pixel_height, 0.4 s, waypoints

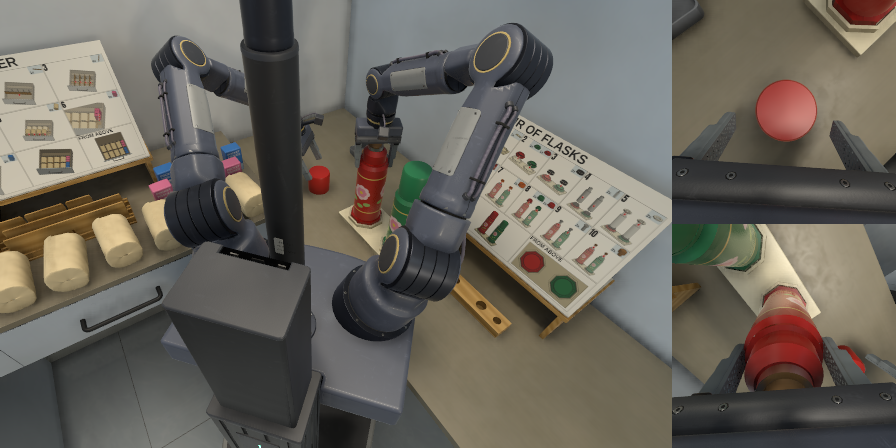R 127 596 787, 0 100 0, -100 0 -7, 78. L -41 733 935, 41 91 -10, -25 0 -97, 100. Base. Camera 819, 3 73 68, 100 -4 0

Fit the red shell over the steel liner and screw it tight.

R373161224500614500488 L312165086 B500500500
